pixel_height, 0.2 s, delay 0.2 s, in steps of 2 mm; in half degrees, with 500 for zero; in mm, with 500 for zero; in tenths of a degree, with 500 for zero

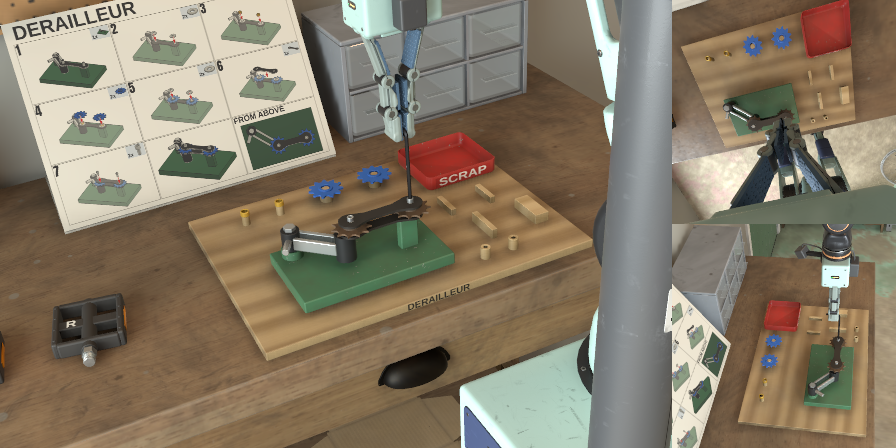R 30 482 973, 0 100 0, 91 0 42, 3. Base. Camera 1555, -5 53 84, 100 9 0

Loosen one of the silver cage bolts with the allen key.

R395123536500457500498 B500500500
